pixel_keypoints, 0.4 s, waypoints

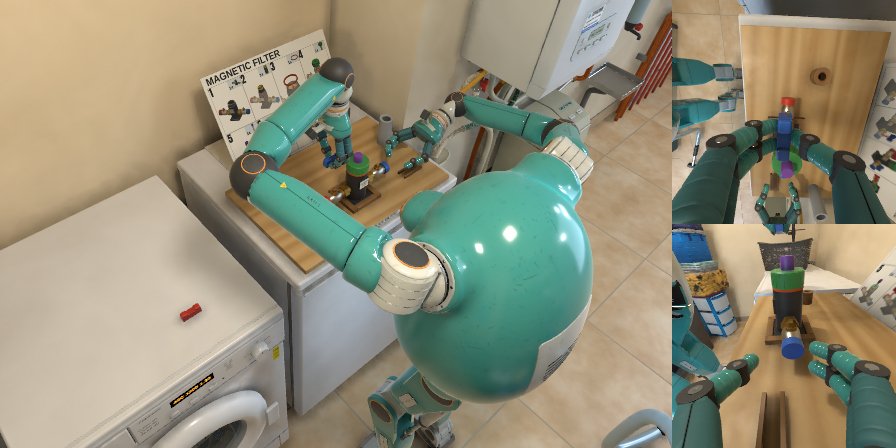R 177 -186 1545, -73 67 -17, -65 -59 47, 54, tips 0 -36 146, 12 35 147, -12 35 147. L -8 -158 1327, -4 65 76, -65 -59 47, 8, tips 0 13 145, 12 -12 147, -12 -12 147. Base. Camera 1116, 4 -66 -75

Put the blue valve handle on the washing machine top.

R606343496588395494567372497t500500500i500500500m500501500 L465380474463434474467441477t500483492i500514494m500513495 B500500500
